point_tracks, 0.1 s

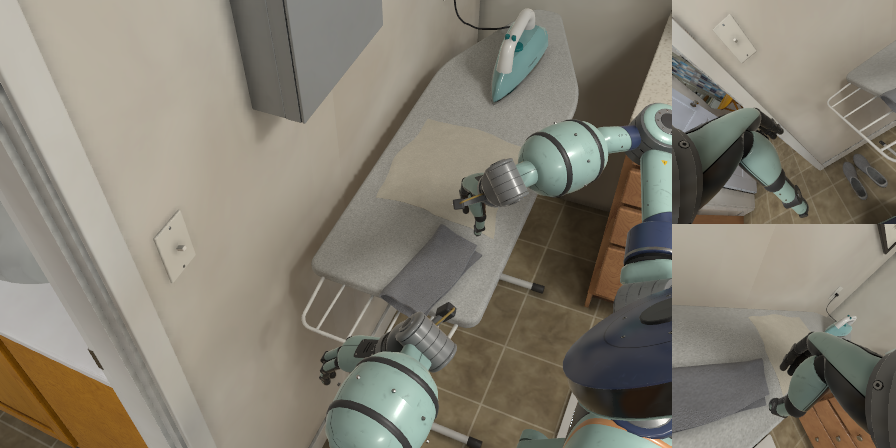R 269 -11 1454, 7 68 73, -16 -72 68, 45, tips 15 16 124, 21 77 125, 4 77 125, -13 77 121. L 50 247 1175, 8 67 74, 89 29 -36, 96, tips 15 12 123, 21 -106 124, 4 -106 125, -13 -107 122. Camera 2097, -8 -67 -74
0: (476.3, 173.2, 1.366)
1: (477.0, 229.7, 1.432)
2: (467.6, 205.9, 1.476)
3: (0.015, 0.016, 0.124)
4: (0.021, 0.077, 0.125)
5: (0.004, 0.077, 0.125)
6: (-0.013, 0.077, 0.121)
10: (362.5, 336.7, 1.087)
11: (400.4, 392.7, 1.154)
12: (334.3, 366.0, 1.196)
13: (0.015, 0.012, 0.123)
14: (0.021, -0.106, 0.124)
15: (0.004, -0.106, 0.125)
16: (-0.013, -0.107, 0.122)

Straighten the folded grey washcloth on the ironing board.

0: (493.2, 161.5, 1.384)
1: (495.2, 217.2, 1.451)
2: (481.8, 194.5, 1.494)
10: (362.4, 336.9, 1.087)
11: (400.2, 392.8, 1.154)
12: (334.1, 366.1, 1.196)
